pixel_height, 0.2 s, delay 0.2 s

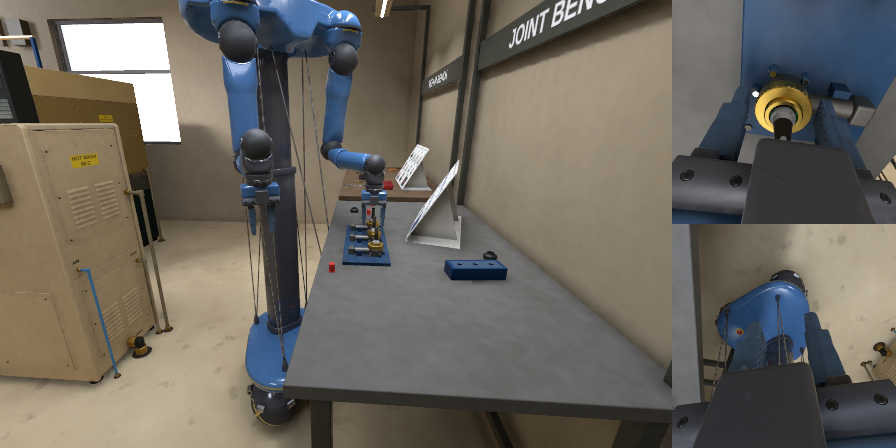R -198 276 794, 0 100 0, -94 0 -34, 38. L 146 374 1162, 0 100 0, -100 0 8, 61. Base. Camera 424, 0 31 95, 100 0 0

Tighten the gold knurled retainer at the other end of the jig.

R262228148 L372221049500393500500 B500500500
